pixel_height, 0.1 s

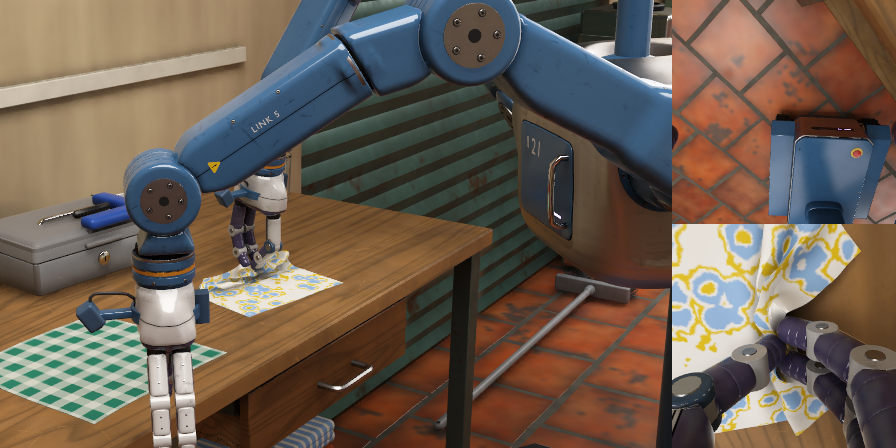R -119 529 1555, -12 99 12, -71 -17 68, 0, tips 0 -7 147, 12 4 148, -12 4 147. L -160 497 963, 0 100 0, -22 0 98, 126, tips 0 75 145, 12 -74 147, -12 -74 147. Camera 567, 0 29 96, 100 -1 0

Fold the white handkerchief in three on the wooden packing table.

R256264028498500498500t500512495i500490495m500491496 L168417070500500500500
